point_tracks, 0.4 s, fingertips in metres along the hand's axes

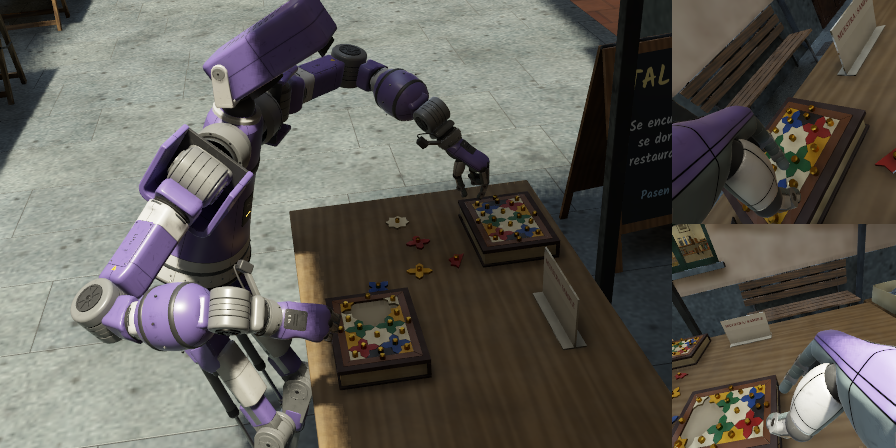R -27 178 1505, 23 24 94, 97 5 -25, 15, tips 15 26 124, 15 68 125, 6 44 74, -10 40 66. L 339 -76 2049, 9 86 51, -91 -14 39, 12, tips 15 -28 124, 16 -67 125, 6 -43 74, -10 -40 66. Base. Camera 1135, -9 -85 -51
0: (302.9, 311.9, 1.391)
1: (311.3, 319.9, 1.509)
2: (329.7, 321.4, 1.500)
3 thumb: (0.015, 0.026, 0.124)
4 index: (0.015, 0.068, 0.125)
5 middle: (0.006, 0.044, 0.074)
6 ring: (-0.010, 0.040, 0.066)
10: (470.8, 149.0, 1.988)
11: (464.7, 191.6, 2.056)
12: (477.2, 193.3, 2.043)
13 thumb: (0.015, -0.028, 0.124)
14 index: (0.016, -0.067, 0.125)
15 middle: (0.006, -0.043, 0.074)
16 ring: (-0.010, -0.040, 0.066)
base: (0.000, 0.000, 0.000)

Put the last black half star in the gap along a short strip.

0: (302.9, 312.4, 1.392)
1: (311.3, 320.4, 1.509)
2: (329.4, 321.9, 1.501)
6 ring: (-0.010, 0.040, 0.065)
10: (481.9, 140.4, 2.035)
11: (475.1, 183.0, 2.099)
12: (488.0, 182.9, 2.094)
14 index: (0.015, -0.067, 0.125)
